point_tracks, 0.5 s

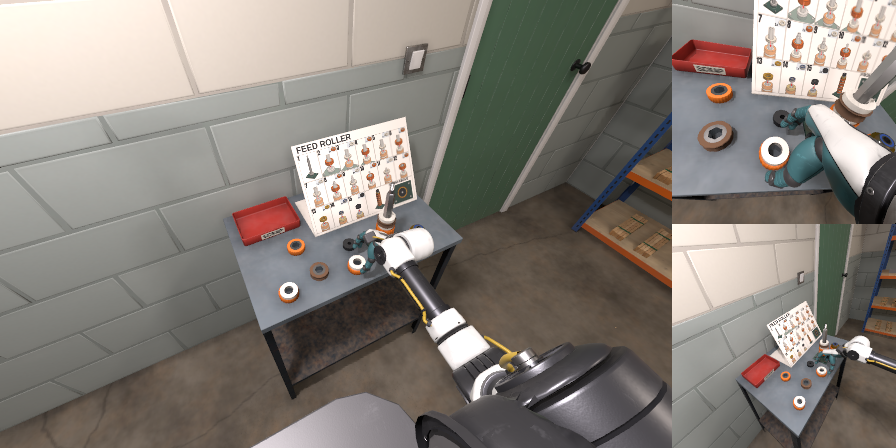R 73 98 872, -42 66 63, -11 -72 68, 78, tips 15 2 124, 24 91 126, 6 98 125, -10 40 64, -22 39 58. Base. Head -26 46. Camera 753, 0 -68 -73
0: (380.8, 230.1, 0.797)
1: (362.8, 269.9, 0.839)
2: (357.1, 243.4, 0.905)
3: (0.015, 0.002, 0.124)
4: (0.024, 0.091, 0.126)
5: (0.006, 0.098, 0.125)
6: (-0.010, 0.040, 0.064)
7: (-0.022, 0.039, 0.058)
base: (0.000, 0.000, 0.000)
head: (-0.462, 0.811)

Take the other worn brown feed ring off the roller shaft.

0: (416.0, 203.1, 0.730)
1: (394.3, 247.2, 0.774)
2: (386.1, 221.4, 0.838)
3: (0.015, 0.001, 0.124)
4: (0.024, 0.092, 0.126)
5: (0.006, 0.092, 0.125)
6: (-0.010, 0.040, 0.066)
7: (-0.021, 0.039, 0.059)
